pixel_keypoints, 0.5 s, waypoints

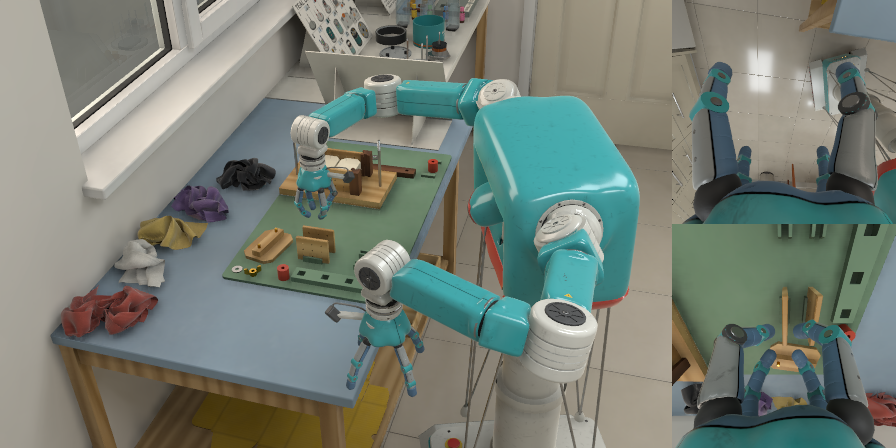R -47 -34 1983, 6 82 57, -90 29 -33, 32, tips 0 -23 123, 23 0 123, 0 22 123, -22 0 123. L 86 243 1413, 6 82 57, -54 -45 71, 126, tips 0 73 123, 73 0 123, 0 -73 123, -73 0 123. Base. Camera 1224, -6 -82 -57

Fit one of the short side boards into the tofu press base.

R477442515490500514471509514t500500500i500500500m500500500r500500500 L547630500 B500500500
